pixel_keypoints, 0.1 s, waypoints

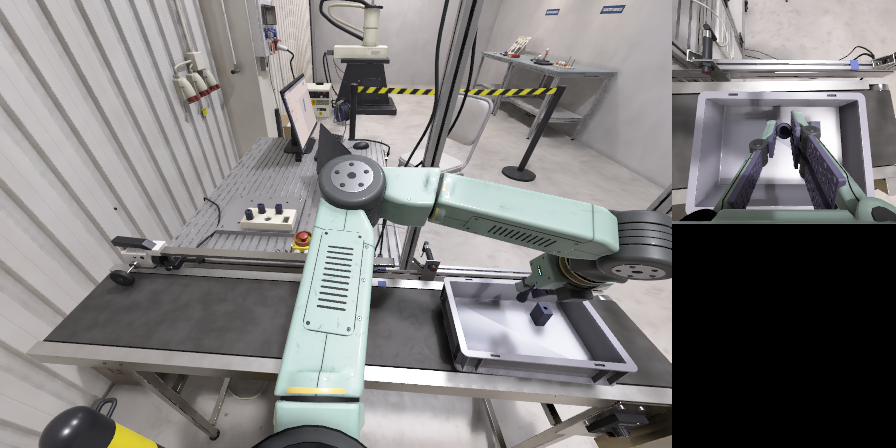R 410 132 533, 15 43 89, 99 0 -17, 16. Base. Camera 581, 0 -78 -63

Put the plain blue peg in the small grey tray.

R719590554678607542692608545 B500500500
